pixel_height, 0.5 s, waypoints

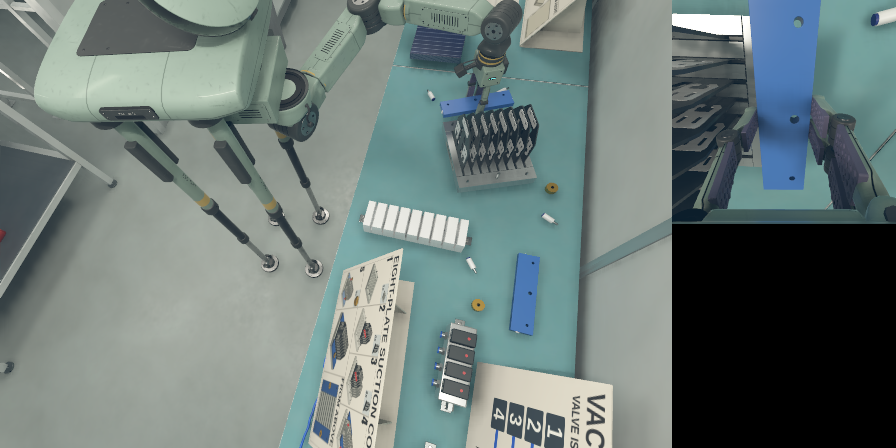R 299 857 727, 1 100 -4, -11 4 99, 50. Base. Camera 947, -12 91 39, 99 13 0

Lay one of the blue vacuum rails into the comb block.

R481103088500500500490 B500500500
